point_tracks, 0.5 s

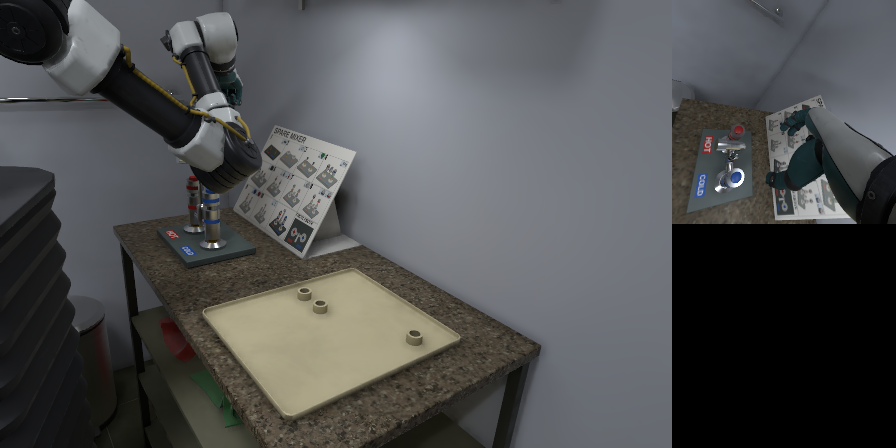R -282 -248 1117, -10 92 38, -9 -39 92, 69, tips 15 5 124, 24 89 125, 6 89 125, -10 40 66, -22 39 60. Base. Camera 512, 5 -93 -36
0: (216.3, 66.2, 1.071)
1: (213.7, 122.6, 1.076)
2: (218.8, 115.5, 1.158)
3: (0.015, 0.005, 0.124)
4: (0.024, 0.089, 0.125)
5: (0.006, 0.089, 0.125)
6: (-0.010, 0.040, 0.066)
7: (-0.022, 0.039, 0.060)
base: (0.000, 0.000, 0.000)

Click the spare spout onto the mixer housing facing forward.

0: (216.7, 65.6, 1.070)
1: (214.0, 122.1, 1.075)
2: (219.2, 115.0, 1.157)
3: (0.015, 0.004, 0.124)
4: (0.024, 0.090, 0.125)
5: (0.006, 0.090, 0.125)
7: (-0.021, 0.039, 0.060)
